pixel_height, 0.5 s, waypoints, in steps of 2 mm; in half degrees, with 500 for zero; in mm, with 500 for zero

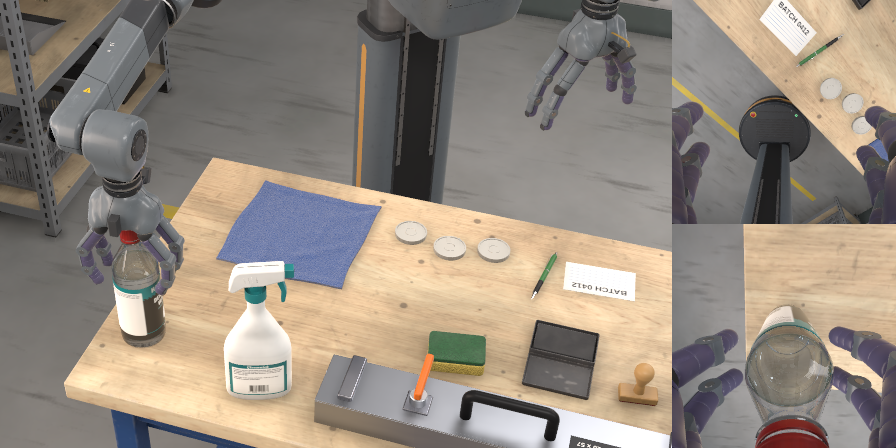R -304 1210 1297, -1 100 0, 98 1 -20, 87, tips 22 -53 176, 22 53 176, -22 53 176, -22 -53 176. L 447 1049 1574, 0 100 0, -88 0 -47, 151, tips 22 88 176, 22 -88 176, -22 -88 176, -22 88 176. Camera 2252, 1 65 76, 100 -2 0

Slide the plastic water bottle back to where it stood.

R133271520500500500501t500500500m500499500r500500500 L575124577
